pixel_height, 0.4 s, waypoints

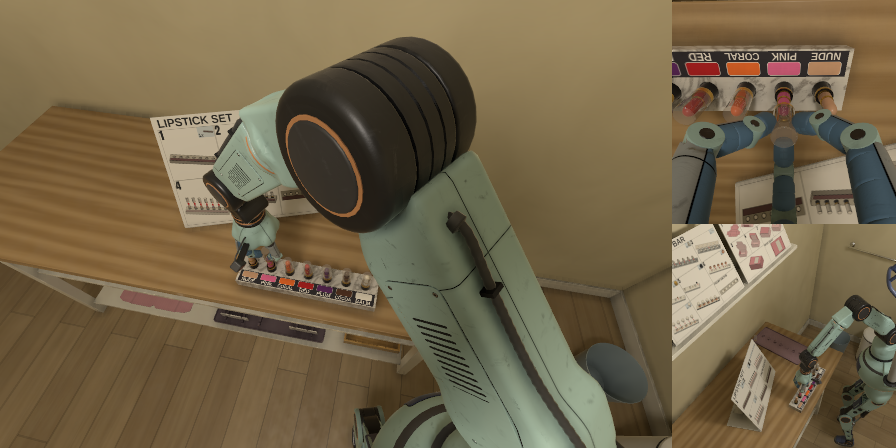R -162 629 349, 0 100 4, -74 -2 67, 15, tips 0 -16 146, 14 8 146, -13 7 147. Base. Head -3 56. Camera 746, 0 83 56, 100 0 0

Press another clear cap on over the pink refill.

R266252107500500500485t500510495i487492493m514492492 B500500500
